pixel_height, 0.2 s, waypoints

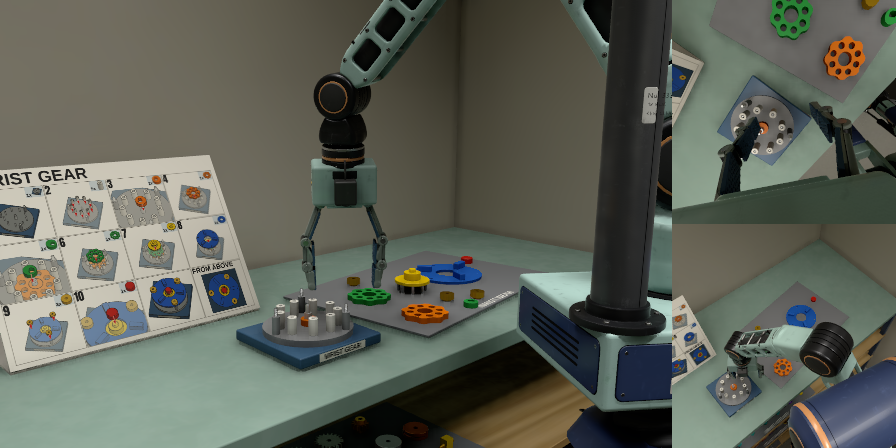R 13 287 1033, 1 99 11, 100 -2 6, 88. Base. Camera 386, 0 19 98, 100 0 0

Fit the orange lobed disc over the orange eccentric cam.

R354274098498485499500 B499500500
